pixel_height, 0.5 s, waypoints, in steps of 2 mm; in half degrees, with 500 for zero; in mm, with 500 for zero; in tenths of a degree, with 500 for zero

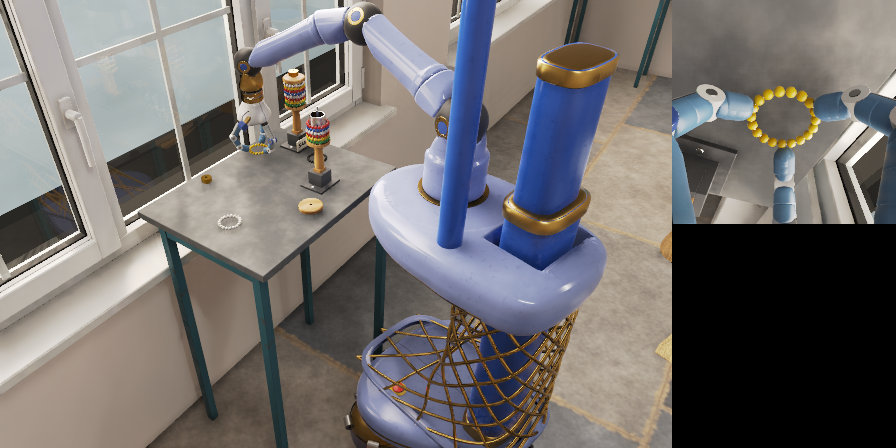R -236 789 1416, 0 100 0, -74 0 67, 49, tips 0 -33 135, 28 16 135, -28 16 135. Base. Camera 1609, -1 60 80, 100 2 0

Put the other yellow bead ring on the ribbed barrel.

R255149418500501500486t500516492i480489488m519488489 B500500500
